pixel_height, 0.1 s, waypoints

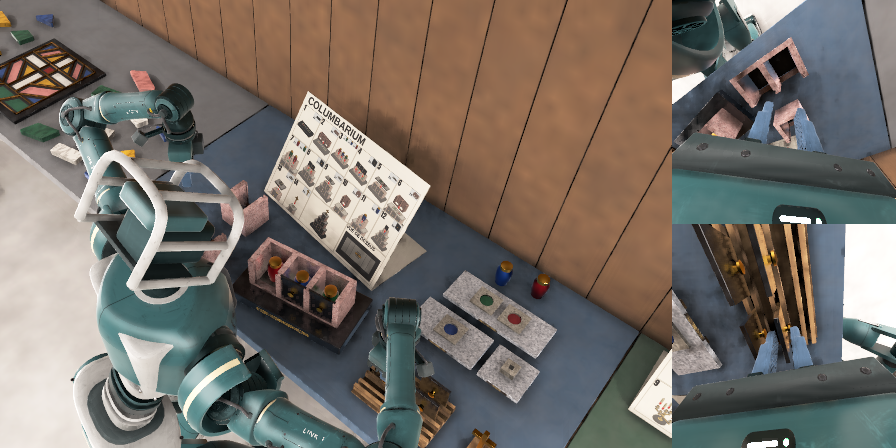R 161 1232 673, 0 100 0, -65 0 -76, 19. L -292 1087 1077, 0 100 0, -9 0 100, 31. Base. Camera 1308, 3 75 66, 100 -4 0

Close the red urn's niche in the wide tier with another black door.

R389371073500500501501 L186174221500500500499 B500500500
